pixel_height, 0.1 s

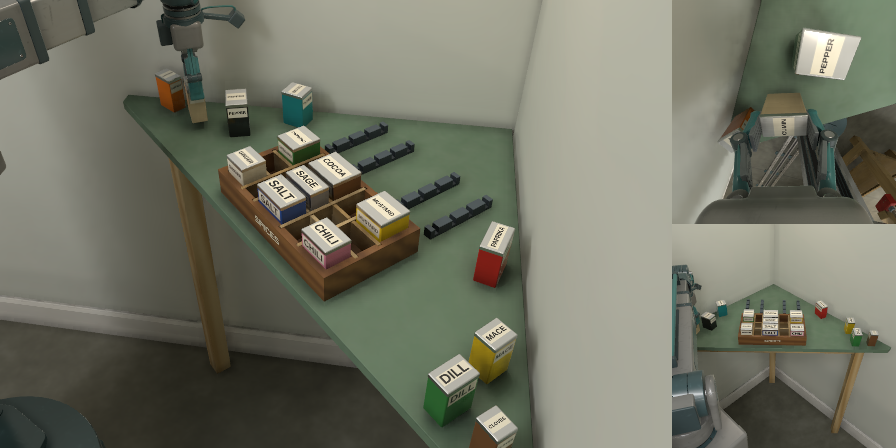R -264 626 1100, 0 100 0, 29 0 -96, 54. Camera 711, 0 66 75, 100 0 0

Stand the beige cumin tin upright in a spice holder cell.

R190063129500500500491
